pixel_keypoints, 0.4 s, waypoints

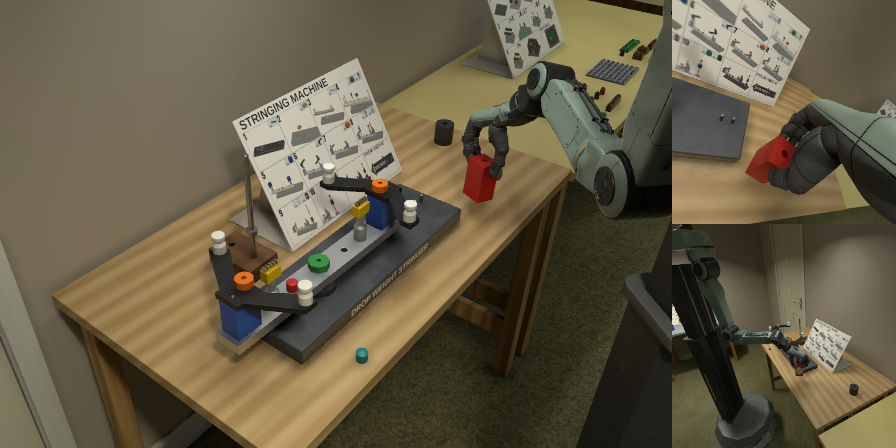R 322 -134 1450, -1 81 59, -47 -52 71, 46, tips 20 23 148, 30 88 150, 8 88 149, -14 52 67. Base. Camera 895, 1 -81 -59

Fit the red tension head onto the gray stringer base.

R642328491637413494632395490t503533491i499483496m500485495r500500500 B500500500
